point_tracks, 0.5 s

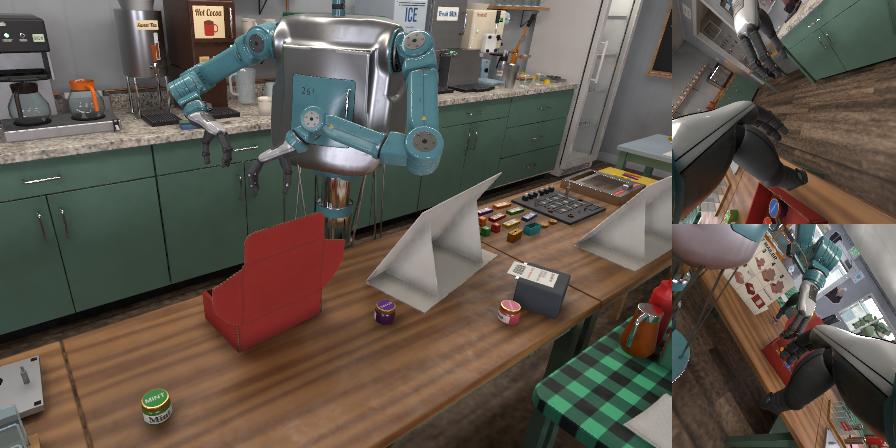R -340 -180 1322, -1 97 26, 81 16 -57, 63, tips 15 8 125, 21 85 126, 4 86 126. L -176 -97 1259, -11 93 34, 99 11 3, 63, tips 15 -8 124, 21 -86 125, 4 -85 125. Base. Camera 706, 4 -90 -44
0: (213.1, 116.4, 1.291)
1: (205.9, 158.5, 1.345)
2: (225.3, 160.9, 1.298)
3: (0.015, 0.008, 0.125)
4: (0.021, 0.085, 0.126)
5: (0.004, 0.086, 0.126)
10: (272.9, 143.2, 1.218)
11: (285.1, 188.9, 1.260)
12: (254.7, 185.5, 1.257)
13: (0.015, -0.008, 0.124)
14: (0.021, -0.086, 0.125)
15: (0.004, -0.085, 0.125)
base: (0.000, 0.000, 0.000)

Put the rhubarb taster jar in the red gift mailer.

0: (213.0, 116.4, 1.291)
1: (205.9, 158.5, 1.345)
2: (225.3, 160.9, 1.298)
4: (0.021, 0.086, 0.126)
10: (291.1, 138.1, 1.170)
11: (305.1, 184.1, 1.222)
12: (273.4, 183.7, 1.204)
